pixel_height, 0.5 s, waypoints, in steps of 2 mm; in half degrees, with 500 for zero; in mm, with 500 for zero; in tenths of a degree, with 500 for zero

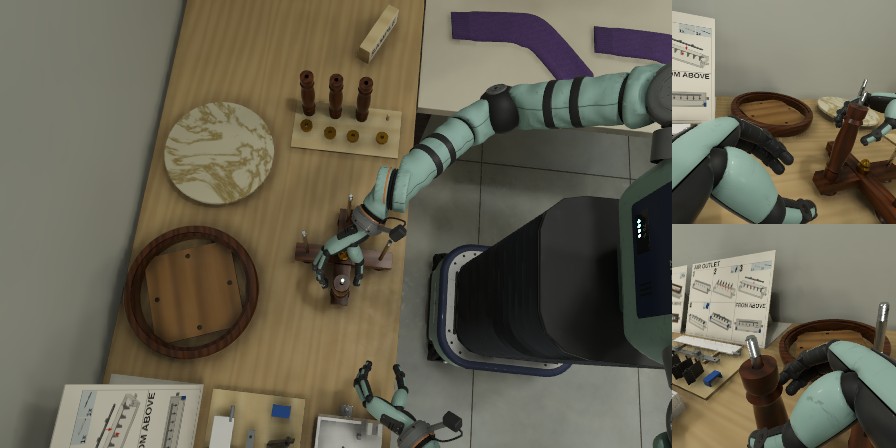R 23 921 127, 3 60 -80, -100 0 -3, 46, tips 13 10 105, 18 69 105, 3 68 105. L 98 909 -32, 6 58 81, 100 0 -7, 37, tips 13 -14 105, 17 -64 105, 4 -64 105. Base. Camera 1841, 2 97 25, 100 -2 0

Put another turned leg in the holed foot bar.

R342269505500501500499t500500500i500500500m500499501 L381368466500500500501t500500500i500501500m500500500 B500500500
